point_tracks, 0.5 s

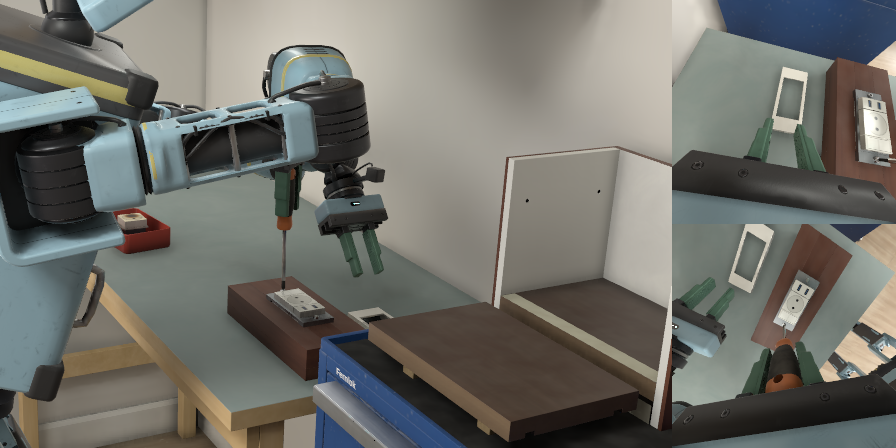R -77 -30 1773, -6 95 31, -34 27 -90, 33. L 52 73 1876, 27 92 -29, -87 11 -48, 30. Base. Camera 728, 5 -95 -31
0: (289.9, 130.3, 1.735)
1: (292.6, 199.9, 1.796)
2: (279.9, 208.5, 1.749)
10: (346.2, 201.2, 1.911)
11: (353.1, 268.4, 1.864)
12: (378.7, 264.6, 1.888)
base: (0.000, 0.000, 0.000)

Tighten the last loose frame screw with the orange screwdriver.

0: (289.3, 129.1, 1.738)
1: (281.5, 201.6, 1.781)
2: (290.1, 204.6, 1.768)
10: (346.1, 201.1, 1.911)
11: (353.0, 268.3, 1.864)
12: (378.6, 264.5, 1.888)
